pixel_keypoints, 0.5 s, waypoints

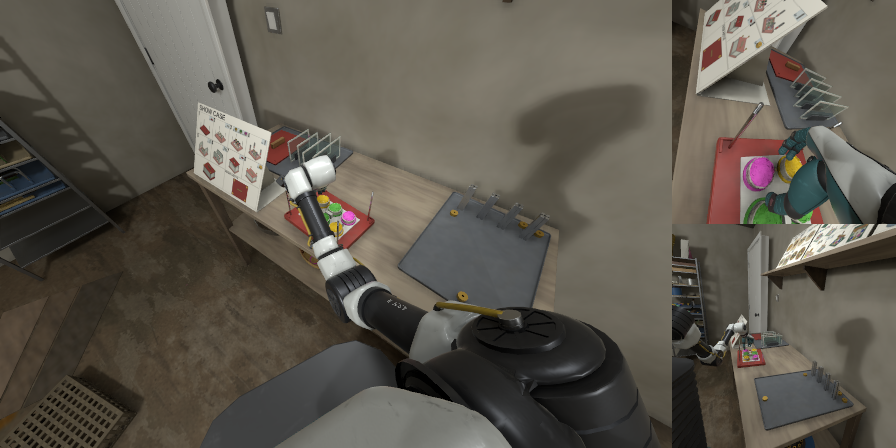R -81 -81 793, -1 66 76, -23 -74 64, 54, tips 15 12 125, 24 81 125, 6 81 125, -10 39 65, -22 39 59. Base. Camera 637, 1 -65 -76

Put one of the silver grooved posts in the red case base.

R510402492510455496508438489t500508500i499494500m500495499r499501500l501499500 B500500500
